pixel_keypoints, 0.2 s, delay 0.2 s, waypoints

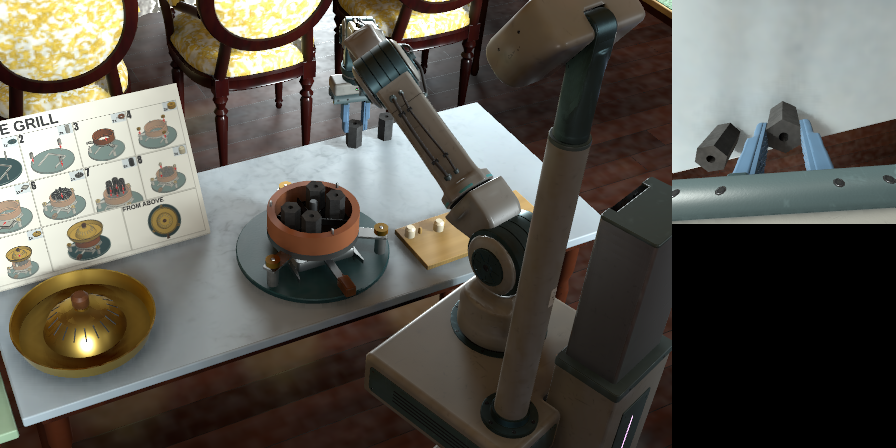R 41 -219 2161, -3 77 63, -97 14 -22, 31. Base. Camera 1259, 3 -77 -63

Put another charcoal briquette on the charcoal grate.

R522232475529304475508306477 B500500500
